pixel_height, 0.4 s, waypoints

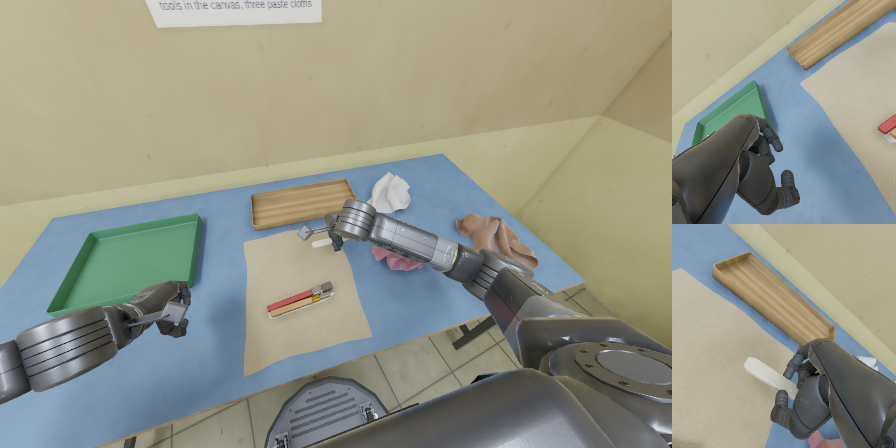R -3 530 409, 0 100 0, -29 0 96, 7, tips 17 31 107, 18 62 108, 7 45 62, -10 43 56, -22 41 51. L -313 497 186, 8 100 2, 28 0 -96, 15, tips 17 -26 107, 17 -69 108, 6 -43 74, -10 -40 66, -21 -40 60. Base. Camera 600, 1 74 67, 100 -1 0

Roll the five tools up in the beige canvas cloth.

R321257065500498500493t501507497i502490494m500499501r500500500l500499500 L187313103500500500501t500500500i500500500m500500500r500500499l500500500 B500500500
